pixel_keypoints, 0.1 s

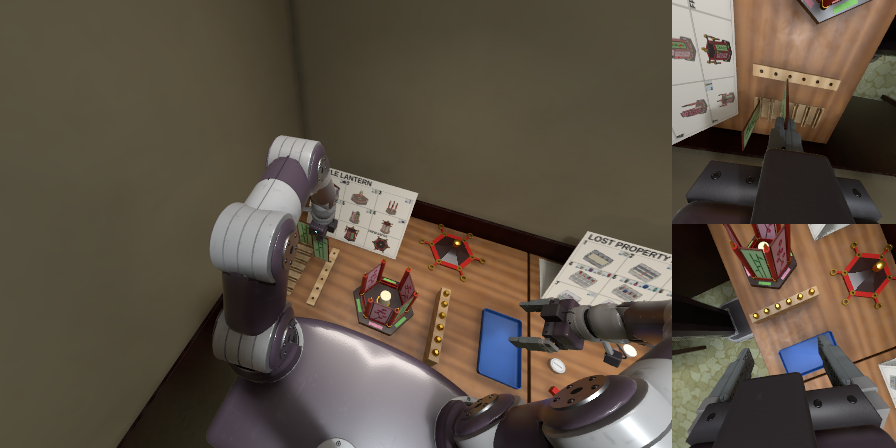R 459 246 660, -33 34 88, 57 -67 47, 92. L -51 45 913, -9 55 83, -39 75 -53, 3. Base. Camera 1813, 0 -58 -81

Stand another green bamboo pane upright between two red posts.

R738647500 L505490496501522499502518493 B500500500
